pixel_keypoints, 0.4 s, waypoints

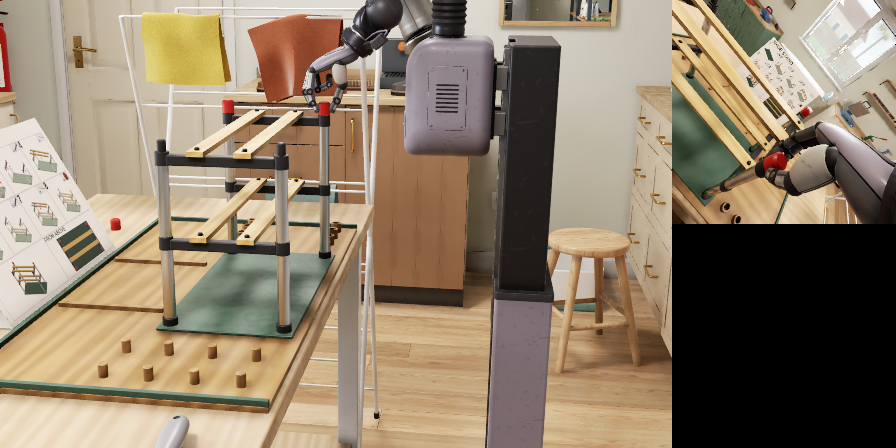R -21 -214 1676, -5 98 21, -100 -6 6, 13, tips 12 26 104, 19 52 105, 5 51 104, -9 36 47. Base. Camera 556, 0 -96 -27

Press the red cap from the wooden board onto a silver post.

R491219499493320500482319499t502518494i499491497m500492497r500500500 B500500500
